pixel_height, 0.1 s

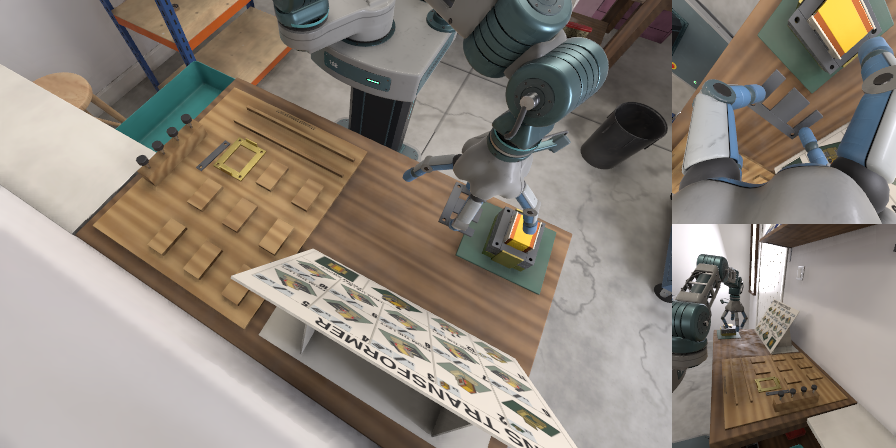R 237 503 277, 1 100 -1, -48 0 -88, 72, tips 0 -46 158, 111 0 145, 0 45 158, -111 0 145. Base. Camera 617, 1 91 42, 100 -1 0

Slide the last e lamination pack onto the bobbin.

R487205106499500499485t500532489i501500499m500451475r499500499 B500500500
